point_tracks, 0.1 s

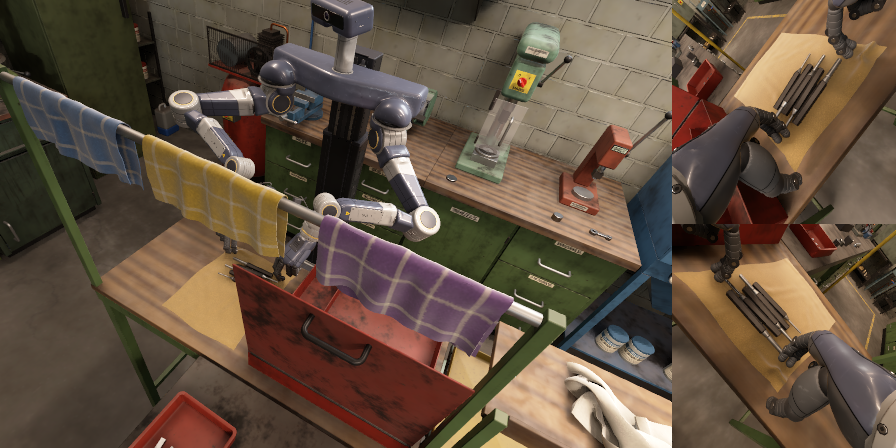R -317 57 1142, -14 69 71, -14 70 -70, 52, tips 15 13 124, 23 80 125, 6 80 126, -10 40 66, -21 39 59. L -139 139 1090, -9 71 70, 74 -42 52, 52, tips 15 -13 125, 24 -80 125, 6 -80 125, -10 -40 66, -22 -39 59. Base. Camera 873, 15 -73 -66
0: (232.7, 214.4, 1.057)
1: (239.0, 232.9, 1.168)
2: (231.3, 249.6, 1.117)
3: (0.015, 0.013, 0.124)
4: (0.023, 0.080, 0.125)
5: (0.006, 0.080, 0.126)
6: (-0.010, 0.040, 0.066)
7: (-0.021, 0.039, 0.059)
10: (289.3, 242.4, 1.006)
11: (298.5, 263.2, 1.109)
12: (279.3, 274.8, 1.071)
13: (0.015, -0.013, 0.125)
14: (0.024, -0.080, 0.125)
15: (0.006, -0.080, 0.125)
16: (-0.010, -0.040, 0.066)
17: (-0.022, -0.039, 0.059)
base: (0.000, 0.000, 0.000)

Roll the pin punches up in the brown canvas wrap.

0: (232.1, 214.7, 1.055)
1: (238.5, 233.2, 1.166)
2: (230.7, 249.9, 1.115)
4: (0.023, 0.081, 0.125)
5: (0.006, 0.080, 0.125)
10: (289.0, 243.1, 1.003)
11: (298.2, 263.9, 1.106)
12: (279.0, 275.5, 1.068)
14: (0.024, -0.081, 0.125)
15: (0.006, -0.079, 0.125)
17: (-0.021, -0.040, 0.059)
base: (-0.002, 0.000, 0.000)
